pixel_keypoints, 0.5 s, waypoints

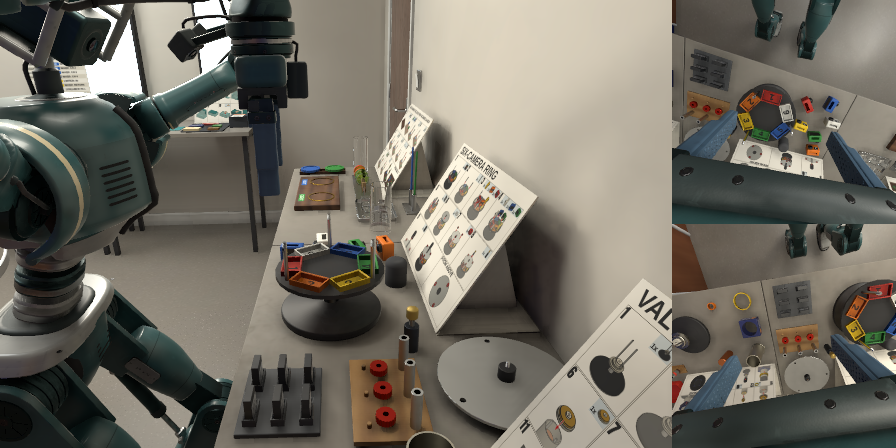R -73 -63 513, 2 93 37, -9 -37 92, 110. L -138 -192 795, 2 93 37, -9 -37 93, 110. Base. Camera 505, -2 -93 -37

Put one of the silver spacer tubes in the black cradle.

R425247498 L414226499423329499417345499 B555512458
